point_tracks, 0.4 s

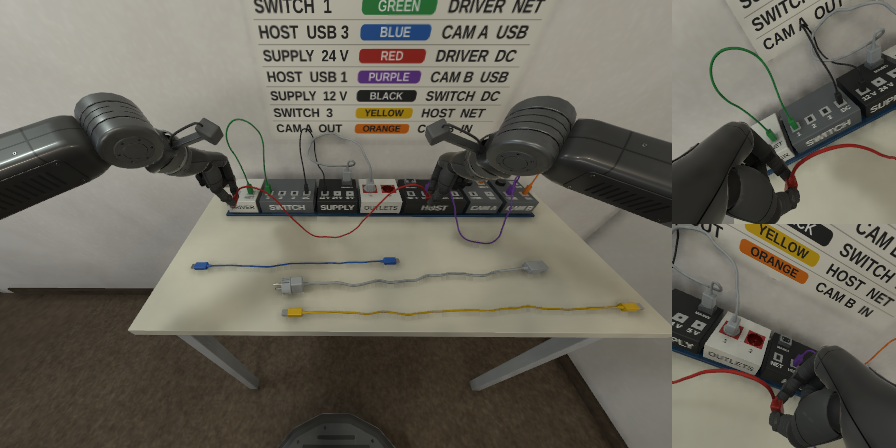R 210 -59 492, -16 65 74, 18 -72 67, 1, tips 14 36 124, 16 59 125, 7 45 65, -10 42 58, -22 41 52. L -230 -60 500, 18 69 70, 2 71 -71, 1, tips 15 -34 124, 16 -57 126, 7 -44 66, -10 -42 59, -21 -40 53. Base. Head 0 35. Camera 466, 0 -71 -70
0: (462.6, 147.1, 0.402)
1: (431.0, 199.4, 0.485)
2: (430.0, 193.3, 0.499)
3: (0.014, 0.036, 0.124)
4: (0.016, 0.059, 0.125)
5: (0.007, 0.045, 0.065)
6: (-0.010, 0.042, 0.058)
7: (-0.022, 0.041, 0.052)
10: (199.4, 145.8, 0.416)
11: (230.2, 199.0, 0.492)
12: (233.2, 193.1, 0.507)
13: (0.015, -0.034, 0.124)
14: (0.016, -0.057, 0.126)
15: (0.007, -0.044, 0.066)
16: (-0.010, -0.042, 0.059)
17: (-0.021, -0.040, 0.053)
base: (0.000, 0.000, 0.000)
head: (0.002, 0.611)

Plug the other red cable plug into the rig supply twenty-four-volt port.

0: (417.9, 150.2, 0.427)
1: (383.2, 192.5, 0.513)
2: (385.1, 187.3, 0.526)
3: (0.016, 0.043, 0.122)
4: (0.017, 0.053, 0.124)
5: (0.007, 0.044, 0.065)
6: (-0.010, 0.042, 0.059)
7: (-0.021, 0.041, 0.053)
10: (176.5, 144.3, 0.447)
11: (220.0, 190.8, 0.519)
12: (222.7, 185.6, 0.534)
13: (0.016, -0.041, 0.123)
14: (0.017, -0.049, 0.124)
16: (-0.010, -0.042, 0.058)
